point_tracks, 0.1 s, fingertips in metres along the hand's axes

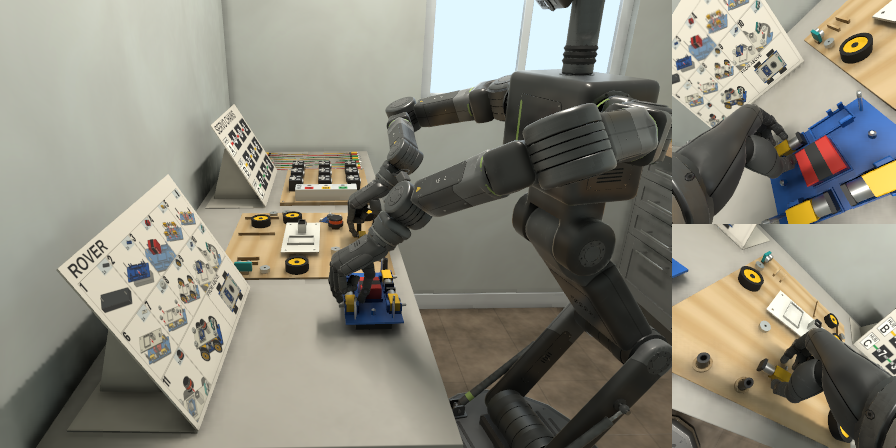R 72 19 1314, 1 93 37, -100 2 -2, 17, tips 15 25 124, 15 69 126, 6 43 74, -10 40 66, -21 39 60. L 28 143 985, 0 93 37, 100 -1 2, 15, tips 15 -26 124, 16 -68 125, 6 -44 74, -10 -40 66, -22 -39 59. Base. Camera 551, 0 -93 -38
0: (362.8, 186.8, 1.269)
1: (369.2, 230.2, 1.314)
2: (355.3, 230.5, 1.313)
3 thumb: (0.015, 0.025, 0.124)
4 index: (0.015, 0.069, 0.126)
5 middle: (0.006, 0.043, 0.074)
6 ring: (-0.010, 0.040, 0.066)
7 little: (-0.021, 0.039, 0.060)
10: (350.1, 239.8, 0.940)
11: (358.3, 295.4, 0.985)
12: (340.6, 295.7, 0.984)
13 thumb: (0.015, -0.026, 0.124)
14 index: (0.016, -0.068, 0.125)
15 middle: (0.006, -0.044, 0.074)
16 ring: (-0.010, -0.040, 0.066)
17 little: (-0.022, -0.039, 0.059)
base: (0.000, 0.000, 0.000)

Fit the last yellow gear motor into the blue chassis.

0: (362.8, 191.7, 1.274)
1: (367.9, 234.8, 1.319)
2: (356.7, 235.0, 1.319)
3 thumb: (0.015, 0.029, 0.124)
4 index: (0.015, 0.063, 0.126)
10: (350.0, 239.9, 0.940)
11: (358.1, 295.5, 0.985)
12: (340.6, 295.7, 0.984)
14 index: (0.015, -0.067, 0.125)
15 middle: (0.006, -0.043, 0.073)
17 little: (-0.021, -0.040, 0.059)
